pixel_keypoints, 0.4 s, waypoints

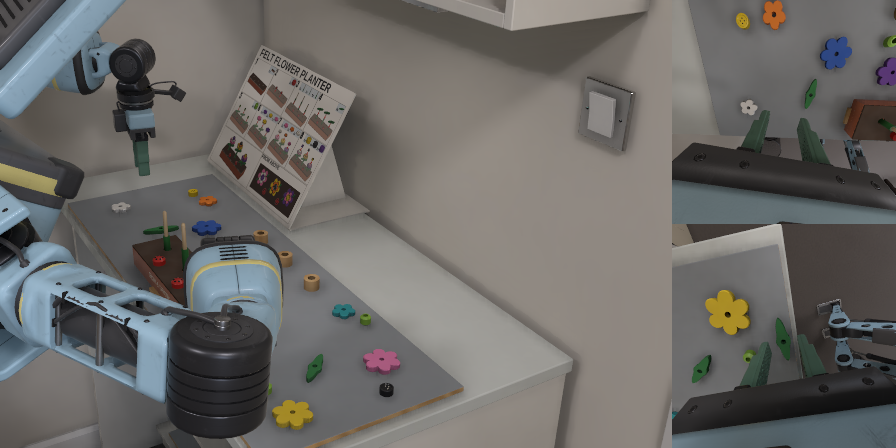R -141 237 1208, -2 90 44, -83 23 -51, 38. L -380 -116 1707, -1 90 44, 35 41 -84, 40. Base. Camera 784, 1 -90 -44

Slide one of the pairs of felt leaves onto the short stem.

R396659506418757506381777506 L301323500 B500500500
